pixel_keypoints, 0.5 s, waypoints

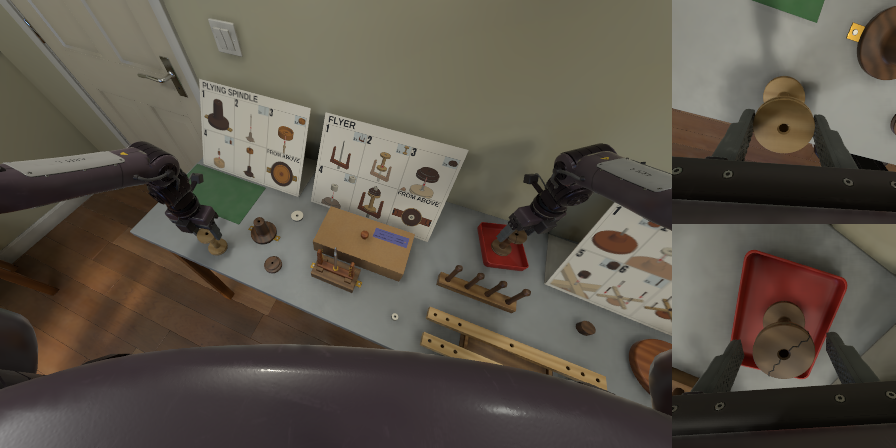R 524 30 764, 0 54 84, 97 -19 12, 82. L -377 28 768, 0 54 84, 98 17 -10, 57. Base. Head 3 57. Camera 752, 0 -54 -84

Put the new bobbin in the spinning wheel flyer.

R712464427666510437699499437 L340452410374497423351491422 B500500500
